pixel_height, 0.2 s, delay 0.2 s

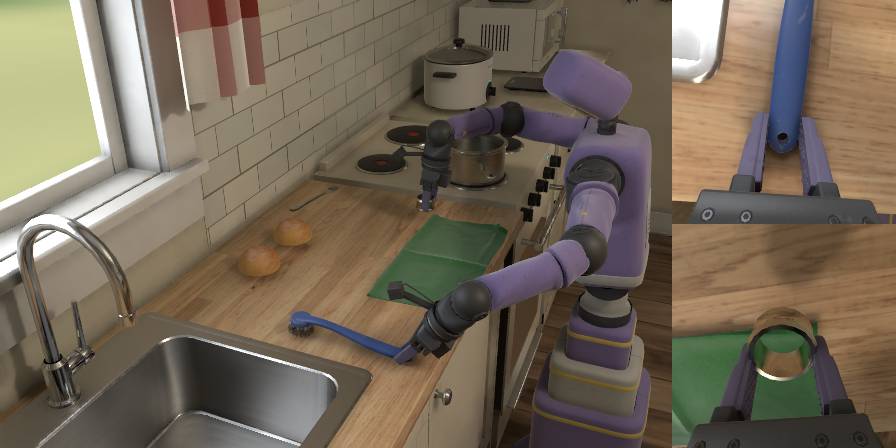R 194 701 1523, -12 99 7, 46 -1 89, 39. L 87 744 983, -58 77 28, 44 0 90, 23. Camera 759, -2 44 90, 100 5 0

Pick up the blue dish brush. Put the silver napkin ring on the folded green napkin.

R441218058499474500490 L404349019500500499478
